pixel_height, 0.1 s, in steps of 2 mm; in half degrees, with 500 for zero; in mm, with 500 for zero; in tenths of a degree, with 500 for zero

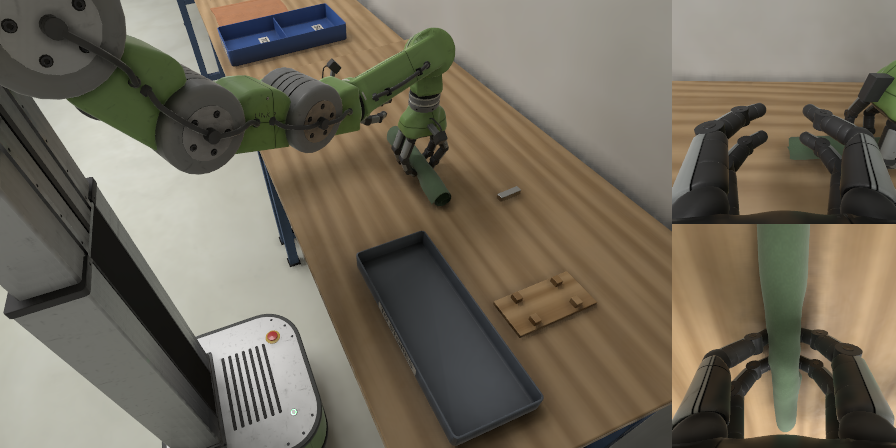R 135 613 738, -1 100 0, -95 0 -32, 20, tips 19 -18 146, 18 18 146, -18 18 146, -18 -17 146. L 56 528 868, 92 26 31, 32 0 -95, 40, tips 18 28 147, 18 -28 147, -18 -28 147, -18 28 146. Base. Camera 1498, -6 73 68, 100 8 0

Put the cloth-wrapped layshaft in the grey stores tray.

R418160447500500500485t500533481i500453469m500454469r500545470 L377100485500500500501t500500500i500500500m500500500r500500500 B500500500
